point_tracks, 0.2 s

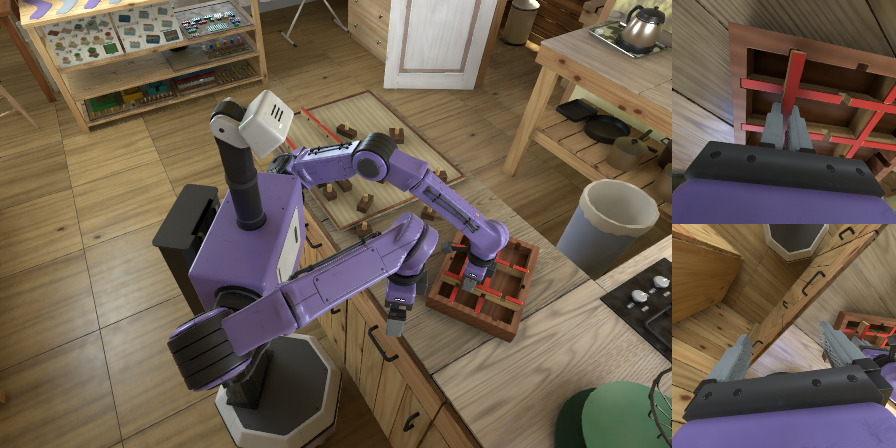R 118 164 825, 0 66 75, 16 -74 65, 94. L 371 168 1162, 1 66 75, 48 -66 58, 11. Base. Camera 1067, 0 -66 -75
0: (401.5, 271.4, 0.735)
1: (392.3, 332.3, 0.788)
2: (396.4, 282.0, 0.862)
10: (478.7, 257.6, 1.072)
11: (469.5, 279.3, 1.171)
12: (466.2, 287.5, 1.153)
base: (0.000, 0.000, 0.000)

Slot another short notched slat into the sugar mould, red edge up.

0: (401.4, 271.3, 0.735)
1: (392.3, 332.1, 0.789)
2: (396.4, 281.9, 0.863)
10: (478.2, 257.8, 1.074)
11: (468.5, 280.9, 1.169)
12: (466.4, 286.2, 1.158)
